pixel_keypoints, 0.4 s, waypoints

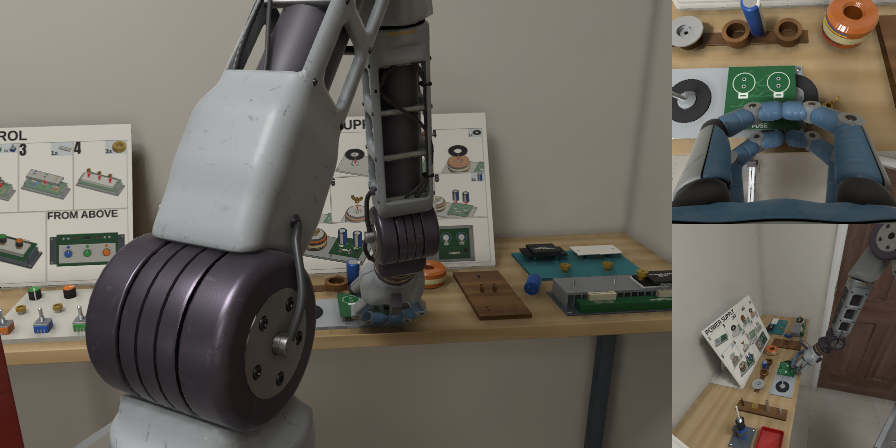R 78 137 1015, -2 51 86, 100 -4 5, 0, tips 19 -6 129, 18 4 129, -18 9 131, -18 -8 131. Base. Camera 476, -2 -95 -32

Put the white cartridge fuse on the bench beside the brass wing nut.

R555582477t500507496i500489493m500484489r500516489 B500500500
